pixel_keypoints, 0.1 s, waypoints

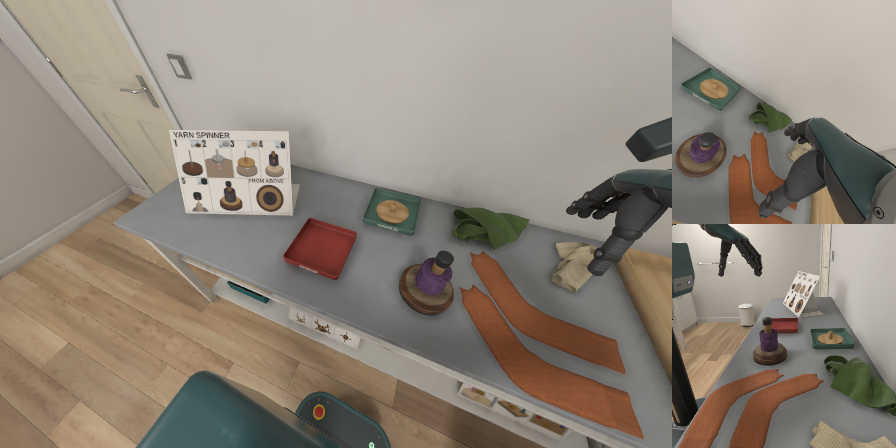R 367 16 326, 0 67 75, 43 -67 60, 96, tips 15 -12 123, 21 106 124, 4 106 125, -13 107 122, -28 104 102. Base. Camera 628, 0 -67 -75

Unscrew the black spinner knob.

R843408499760561500740477500 B497566522
